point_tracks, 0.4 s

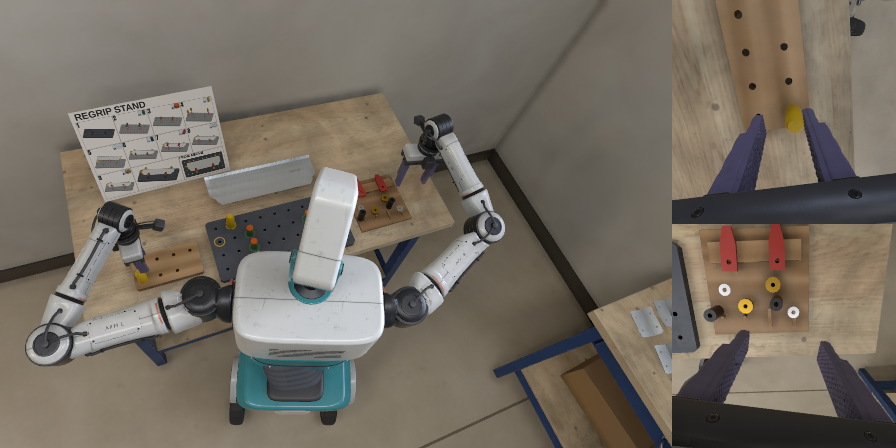R 242 -141 1436, -15 48 87, 97 -10 22, 77. L -551 105 1264, -14 47 87, 36 84 -40, 42. Base. Camera 1328, 15 -48 -87
0: (421.9, 156.8, 1.332)
1: (396.0, 180.5, 1.425)
2: (424.0, 178.3, 1.446)
10: (130.1, 241.6, 1.160)
11: (143.1, 269.8, 1.251)
12: (139.0, 250.6, 1.276)
base: (0.000, 0.000, 0.000)

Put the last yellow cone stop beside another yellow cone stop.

0: (421.8, 156.9, 1.332)
1: (395.9, 180.6, 1.425)
2: (424.0, 178.3, 1.447)
10: (126.7, 251.7, 1.182)
11: (139.6, 278.7, 1.274)
12: (135.6, 259.7, 1.299)
